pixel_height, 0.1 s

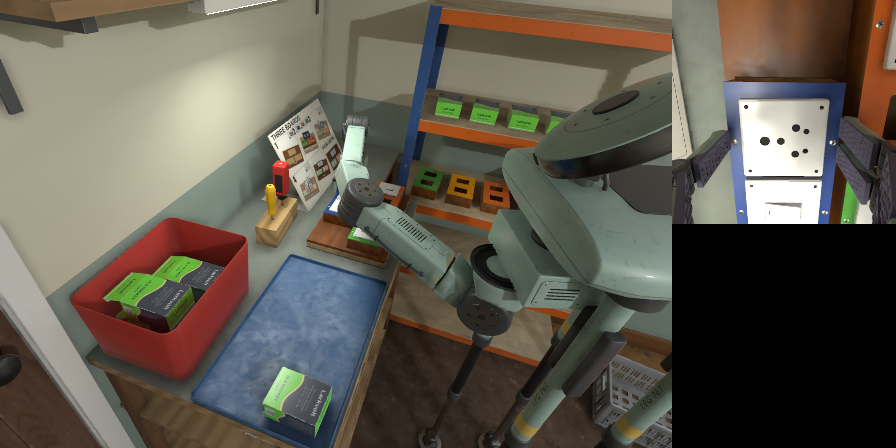R 94 705 1116, 0 100 0, 94 0 -34, 95. Base. Camera 788, 4 60 80, 100 -6 0

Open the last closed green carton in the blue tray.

R349192088500498500500 B500500500
